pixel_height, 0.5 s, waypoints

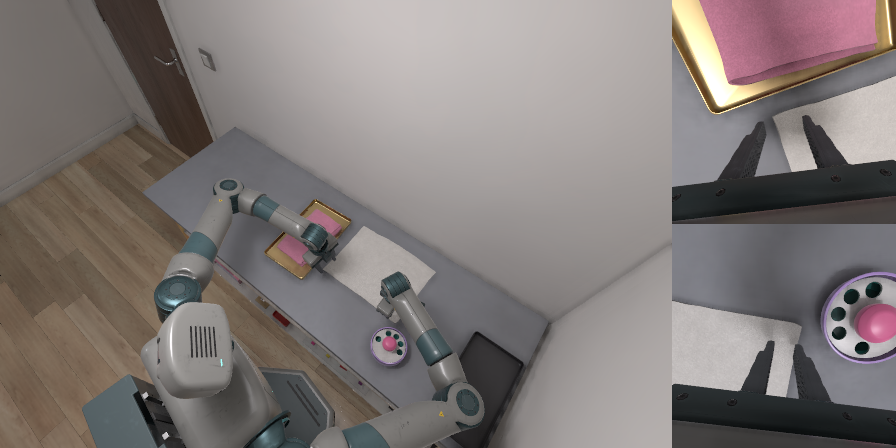R 183 1226 462, 8 99 11, -63 14 -76, 30. L -55 1229 645, 11 98 13, 72 -17 67, 58. Base. Camera 1283, -1 83 56, 100 1 0

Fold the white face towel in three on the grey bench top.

R383296097495477502504 L332252085498522504497 B500500499
